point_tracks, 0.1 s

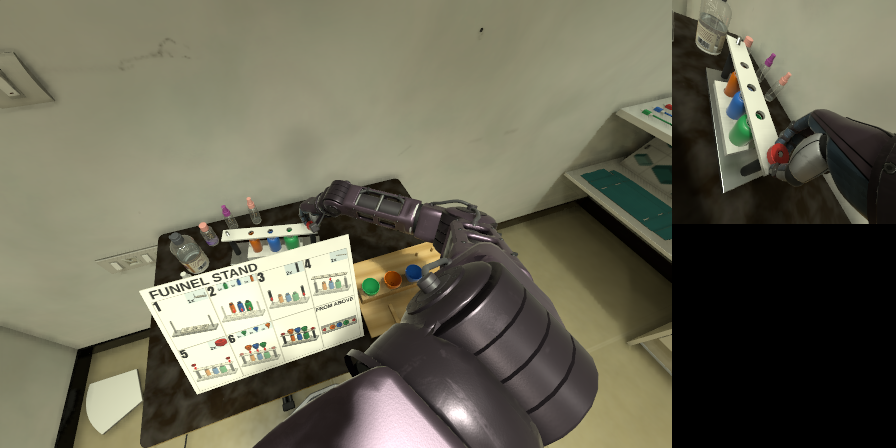R -70 1 772, 0 61 79, -72 -55 42, 19, tips 11 23 104, 20 56 105, 5 53 105, -8 36 47, -18 35 42. Base. Head -42 52. Camera 741, 0 -61 -79
0: (307.6, 194.9, 0.677)
1: (315.5, 227.3, 0.764)
2: (306.3, 219.8, 0.780)
3: (0.011, 0.023, 0.104)
4: (0.020, 0.056, 0.105)
5: (0.005, 0.053, 0.105)
6: (-0.008, 0.036, 0.047)
7: (-0.018, 0.035, 0.042)
base: (0.000, 0.000, 0.000)
head: (-0.741, 0.914)

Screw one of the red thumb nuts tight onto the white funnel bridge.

0: (306.6, 195.0, 0.676)
1: (313.0, 226.1, 0.766)
2: (307.0, 221.3, 0.777)
3: (0.012, 0.027, 0.103)
4: (0.020, 0.054, 0.104)
5: (0.005, 0.052, 0.104)
6: (-0.008, 0.035, 0.047)
7: (-0.018, 0.034, 0.043)
head: (-0.740, 0.914)
